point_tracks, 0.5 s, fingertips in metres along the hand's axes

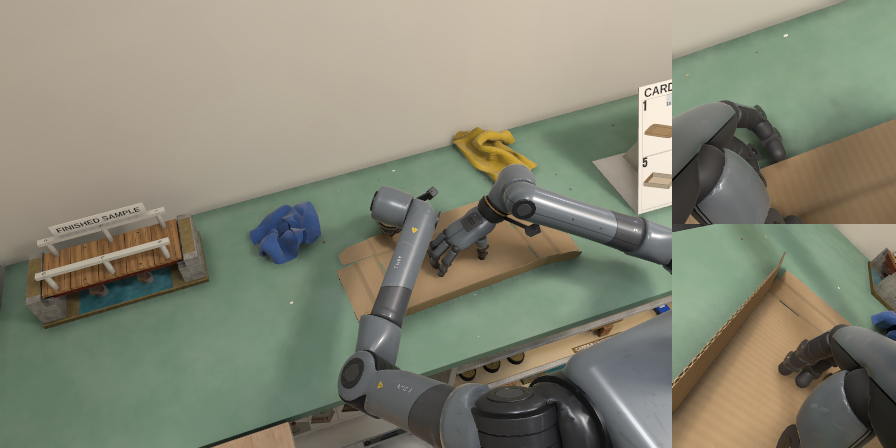R 282 84 1214, 4 63 77, -95 27 -17, 89, tips 18 -7 124, 28 99 125, 6 99 125, -17 99 121. L 167 24 1272, 45 63 64, 39 50 -77, 30, tips 17 -15 108, 27 -78 109, 6 -44 75, -13 -40 66. Camera 1027, -7 -63 -77
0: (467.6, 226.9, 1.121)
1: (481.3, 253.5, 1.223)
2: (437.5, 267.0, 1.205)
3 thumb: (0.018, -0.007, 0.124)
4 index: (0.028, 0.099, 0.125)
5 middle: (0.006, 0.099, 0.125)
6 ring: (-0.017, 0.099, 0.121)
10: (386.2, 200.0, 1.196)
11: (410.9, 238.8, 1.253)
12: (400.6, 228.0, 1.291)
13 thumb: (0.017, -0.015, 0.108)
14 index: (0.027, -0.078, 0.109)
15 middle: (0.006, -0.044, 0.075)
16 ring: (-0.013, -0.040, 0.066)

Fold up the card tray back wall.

0: (466.8, 231.0, 1.138)
1: (478.1, 258.0, 1.238)
2: (440.7, 269.6, 1.223)
3 thumb: (0.013, 0.007, 0.125)
5 middle: (0.006, 0.096, 0.127)
10: (388.4, 200.2, 1.190)
11: (411.3, 237.6, 1.253)
12: (404.9, 230.8, 1.278)
13 thumb: (0.017, -0.014, 0.109)
14 index: (0.025, -0.059, 0.102)
15 middle: (0.006, -0.044, 0.076)
16 ring: (-0.013, -0.041, 0.066)
